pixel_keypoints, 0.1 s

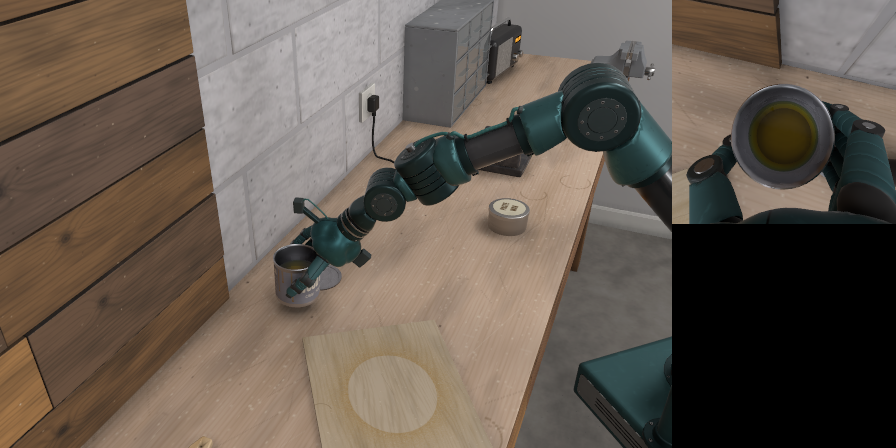R -69 95 1232, -63 59 50, 17 -52 84, 79, tips 0 -51 144, 35 40 146, 12 47 146, -12 47 146, -35 40 146. Camera 799, -3 -85 -53

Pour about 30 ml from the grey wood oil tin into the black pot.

R510488501465562509475526499t500533495i500487498m500485499r500485499l500486498
